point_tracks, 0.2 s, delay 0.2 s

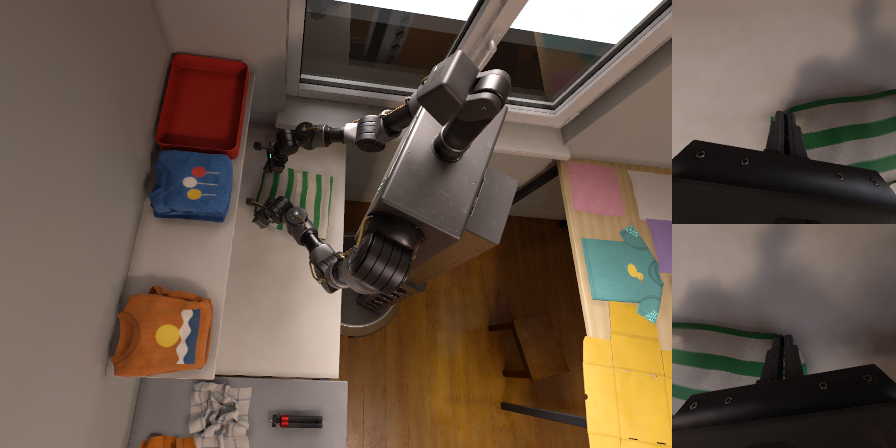R -278 -219 1543, -49 35 80, -18 -94 31, 4. L -299 -36 1476, -52 6 85, 49 -80 35, 3. Base. Camera 1434, 14 -33 -93
0: (276.9, 153.6, 1.448)
1: (266.1, 171.2, 1.540)
2: (265.4, 165.8, 1.547)
10: (268.9, 211.1, 1.374)
11: (258.7, 211.3, 1.480)
12: (255.3, 216.1, 1.472)
base: (0.000, 0.000, 0.000)

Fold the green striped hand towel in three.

0: (288.2, 148.9, 1.412)
1: (274.4, 166.9, 1.499)
2: (273.6, 161.1, 1.507)
10: (279.4, 210.5, 1.336)
11: (266.6, 209.8, 1.439)
12: (263.7, 214.0, 1.432)
